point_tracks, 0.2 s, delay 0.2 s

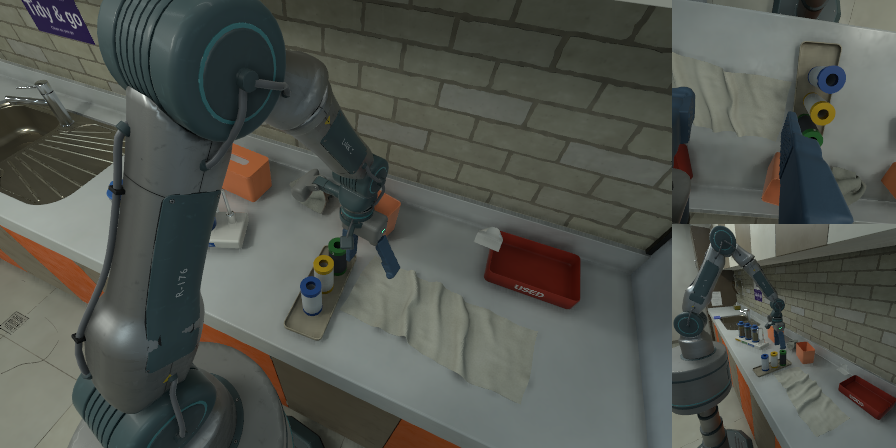R 40 70 811, -1 65 76, -83 -43 36, 90. Base. Camera 901, 1 -65 -76
0: (355.5, 218.7, 0.720)
1: (373.8, 265.0, 0.791)
2: (332.8, 242.7, 0.830)
base: (0.000, 0.000, 0.000)

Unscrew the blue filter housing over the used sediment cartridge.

0: (316.3, 194.5, 0.726)
1: (336.5, 243.2, 0.796)
2: (300.5, 220.4, 0.839)
